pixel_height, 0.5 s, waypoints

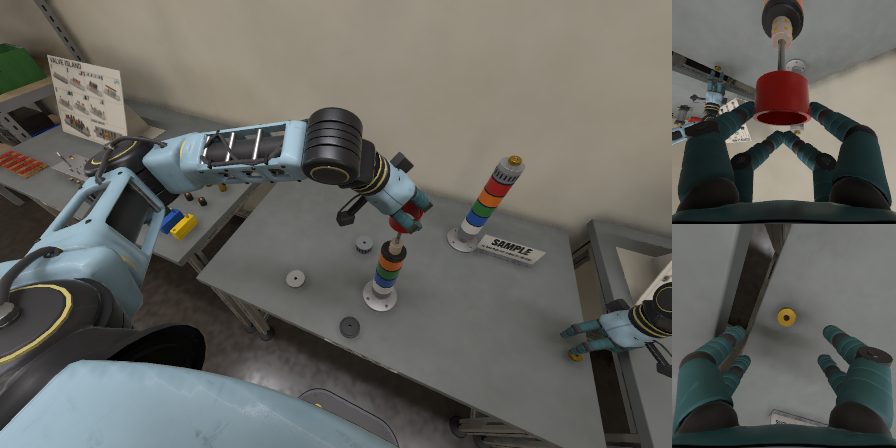R 601 637 160, 1 100 0, -100 1 -6, 80, tips 19 -48 131, 19 48 131, -19 48 131, -19 -48 131. L 137 332 313, 64 72 27, -40 1 92, 49, tips 19 31 131, 19 -35 131, -19 -6 130, -19 5 130. Base. Camera 711, 0 78 63, 100 0 0

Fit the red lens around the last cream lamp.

R591340074500500500499t500500500i500499499m500500500r500500500 L406219337500500500485t500486497i500522495m500518491r500482490 B500500500
